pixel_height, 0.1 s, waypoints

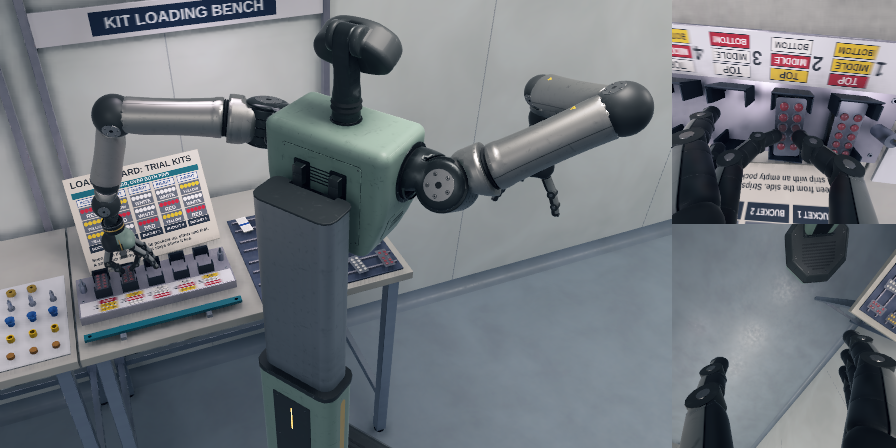R 489 913 1319, 0 100 0, -83 0 56, 126, tips 0 -75 145, 23 74 147, 0 74 147, -23 74 147. L -605 1241 1429, 6 100 2, -92 6 -38, 11, tips 0 18 144, 23 -78 145, 0 -10 145, -23 -78 145. Base. Camera 1312, 1 60 80, 100 -1 0

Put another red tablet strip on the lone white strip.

R526200399500500500500 L128271056501501499489t500489496i500500500m500517492r500499500 B500500500
